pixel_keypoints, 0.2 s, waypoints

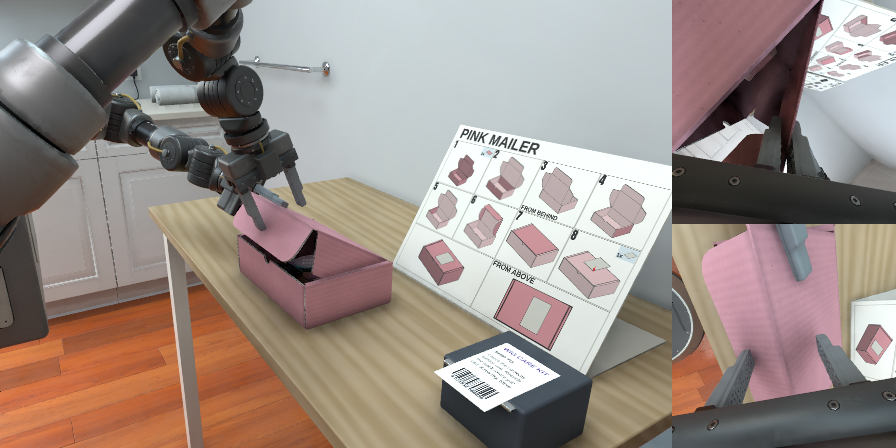R -93 -22 871, 29 82 50, 78 -50 37, 70. L -105 -31 960, 74 41 -53, 46 -89 -4, 8. Base. Camera 425, 0 -94 -34

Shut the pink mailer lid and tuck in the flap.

R416390503427503509467461503 L400438499444464498438481498 B500500500
